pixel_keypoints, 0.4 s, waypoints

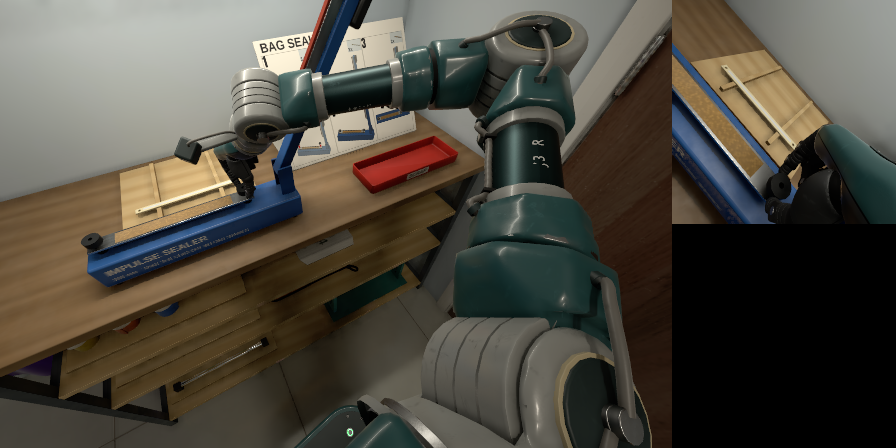R -185 -73 546, 0 65 76, -72 -53 45, 14, tips 16 28 124, 15 69 126, 7 44 66, -9 39 59, -21 41 53. Base. Camera 471, 0 -64 -77

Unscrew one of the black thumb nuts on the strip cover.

R389363499404454490409434509t500496500i500503499m500500502r500500502l500500501 B500500500
